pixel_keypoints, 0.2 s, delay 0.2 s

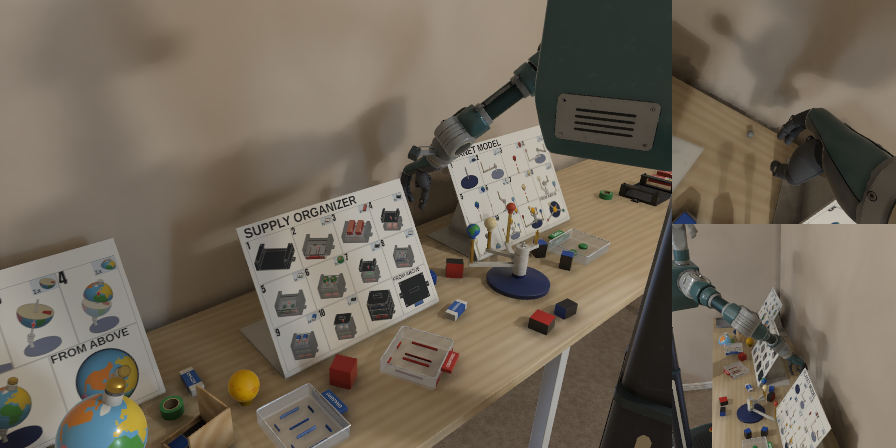R 205 -60 1368, 1 90 44, -53 -36 76, 34, tips 15 23 124, 24 72 125, 7 72 125, -10 41 66, -22 39 59. Base. Camera 709, -2 -90 -44

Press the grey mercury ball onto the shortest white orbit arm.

R554420536557488537548478533t500499500i500500500m500500500r500500500l500500500 B500500500
